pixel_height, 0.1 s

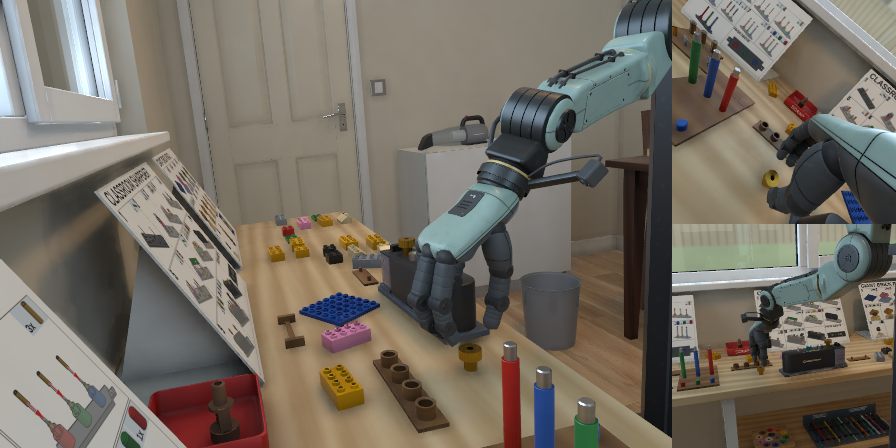R 137 264 595, 0 100 0, -93 0 -36, 44, tips 19 24 149, 31 88 150, 8 88 150, -13 49 80. Base. Camera 325, -2 21 98, 100 9 0

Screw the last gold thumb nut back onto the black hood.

R468323058499500500499t500500500i500500500m500500500r500500499 B500500500
